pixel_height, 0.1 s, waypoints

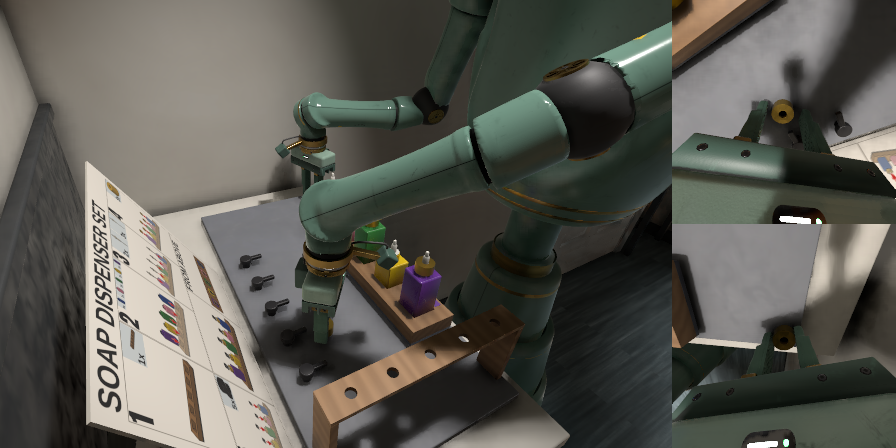R -41 467 872, 0 100 0, -75 0 66, 29. L 3 460 423, 0 100 0, -19 0 -98, 45. Base. Camera 493, 2 54 84, 100 -4 0

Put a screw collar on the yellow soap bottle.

R311192026500500500471 L324324028500500500500 B500500499
